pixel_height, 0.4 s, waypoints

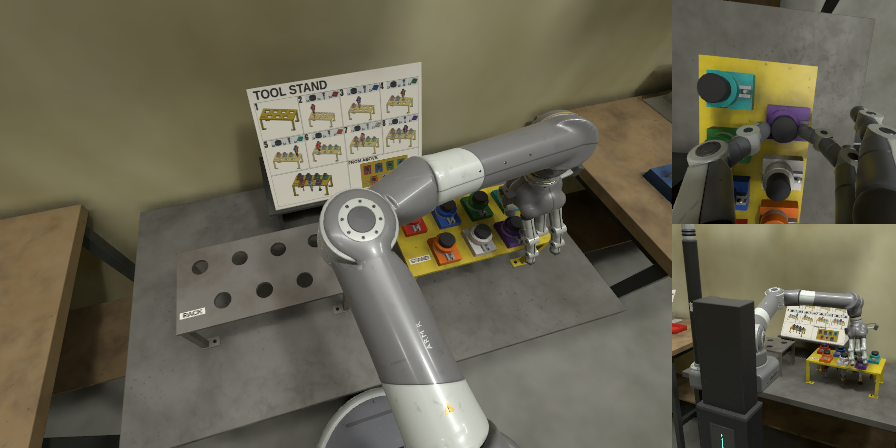R 443 639 422, 24 97 5, 29 -2 -96, 36, tips 0 -31 175, 30 95 176, 0 29 177, -30 96 176. Base. Camera 839, 0 84 54, 100 0 0

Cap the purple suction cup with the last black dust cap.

R517219199500500501514t500493501i500520488m500507500r500520488 B500500500
